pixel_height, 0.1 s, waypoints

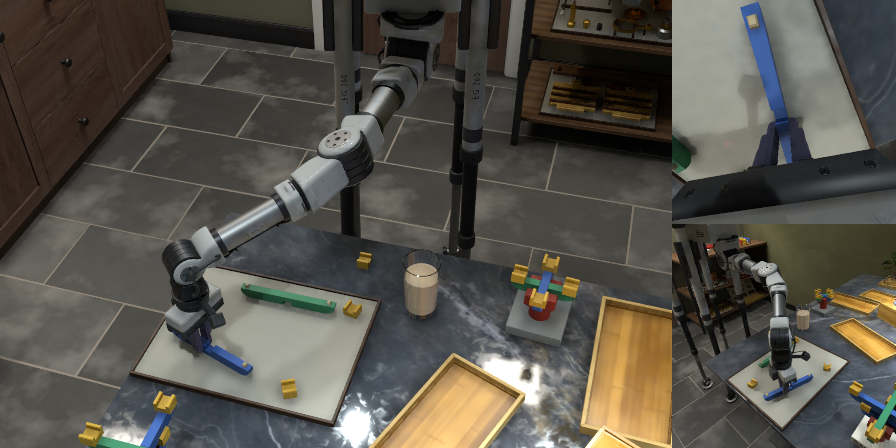R -321 1329 1115, 0 100 0, -58 0 -81, 15. Base. Camera 1358, -3 68 74, 100 4 0

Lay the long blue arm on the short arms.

R201340031501500500492 B500500500
